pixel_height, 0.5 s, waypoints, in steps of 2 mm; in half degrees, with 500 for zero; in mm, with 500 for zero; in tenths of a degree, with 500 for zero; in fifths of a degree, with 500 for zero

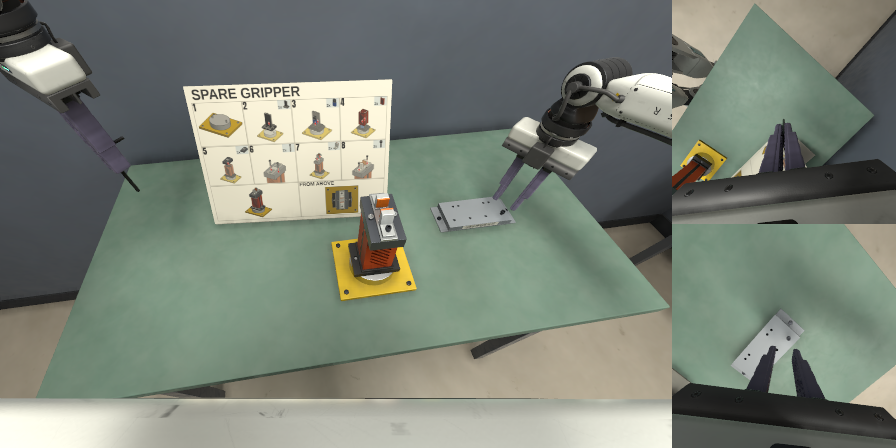R 384 474 409, 0 100 -1, 67 -1 -74, 30. L -349 301 337, 0 100 0, -83 0 55, 4. Base. Head 0 54. Camera 1357, 0 81 58, 100 0 0

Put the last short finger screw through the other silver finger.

R508202428501507500497 L114161528500501501496 B500500500 E500500
